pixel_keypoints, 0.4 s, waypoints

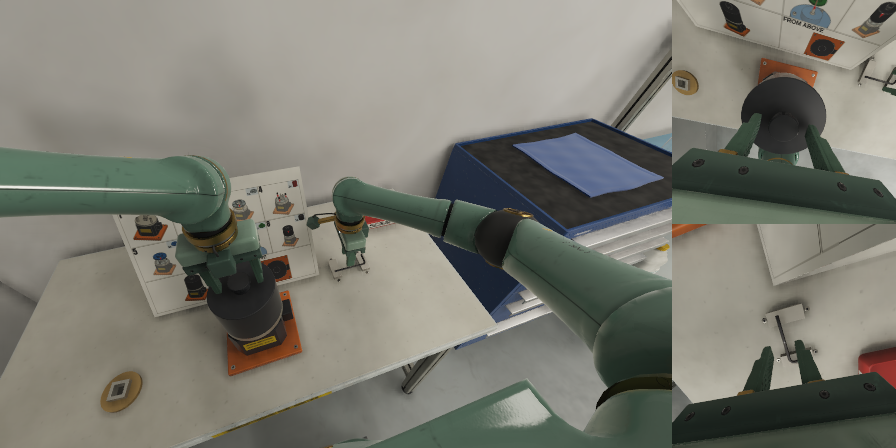R 32 85 700, 1 69 72, -27 -69 67, 31. L -176 101 470, 0 70 72, 95 -22 21, 62. Base. Camera 630, 0 -69 -72

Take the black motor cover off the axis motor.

R512500500 L382521512426577510380594511 B500500500
